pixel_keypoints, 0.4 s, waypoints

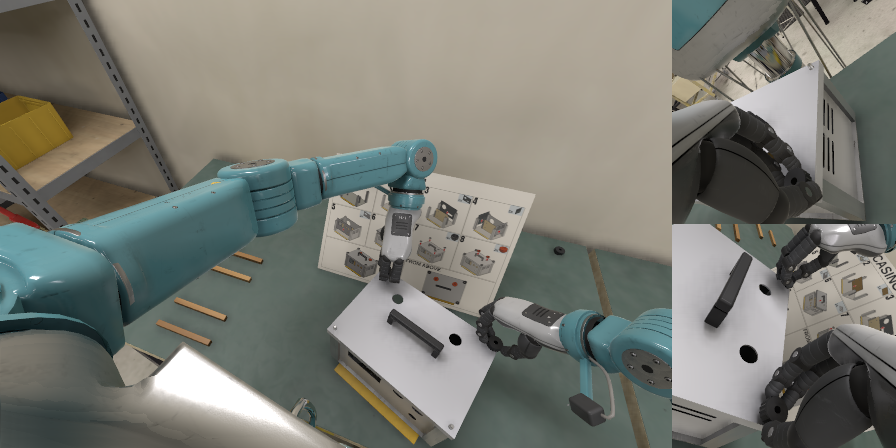R 271 200 506, 0 67 74, -50 -64 58, 17, tips 10 30 123, 25 62 125, 6 63 126. L 105 91 607, 0 67 74, 13 -73 67, 13, tips 28 -32 123, 24 -64 125, 5 -56 123. Base. Head 28 48. Camera 1515, 0 -67 -74

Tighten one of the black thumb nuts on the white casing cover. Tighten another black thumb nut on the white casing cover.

R692626499669692495648658503t498496500i499504500m500506500 L558506497550552502549577493t498505500i500496500m500493501 B500500500
